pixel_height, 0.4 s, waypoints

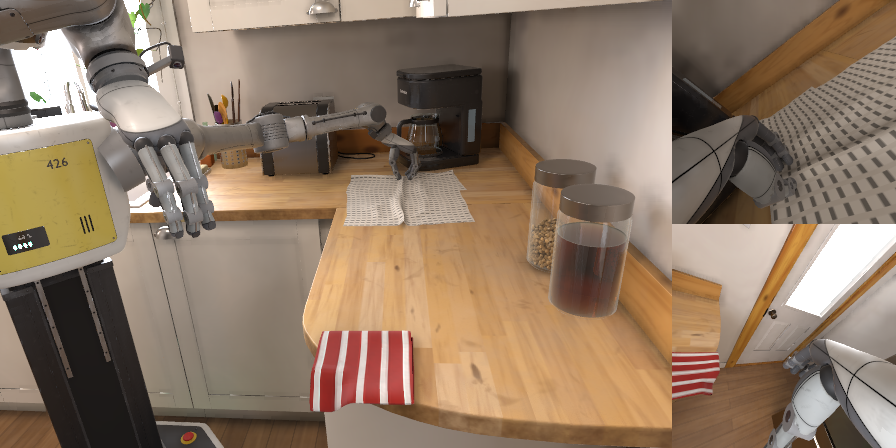R -198 185 530, 0 100 0, 62 0 -78, 104, tips 9 -10 133, 25 112 135, 7 113 135, -11 113 131. L 191 476 1525, 0 100 0, -100 0 -2, 18, tips 16 -34 134, 25 -68 135, 6 -69 135, -11 -64 131. Camera 492, -3 38 92, 100 7 0

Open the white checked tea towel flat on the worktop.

R179206307 L402165053500505500510t499506501i500494500m500495500r500490500
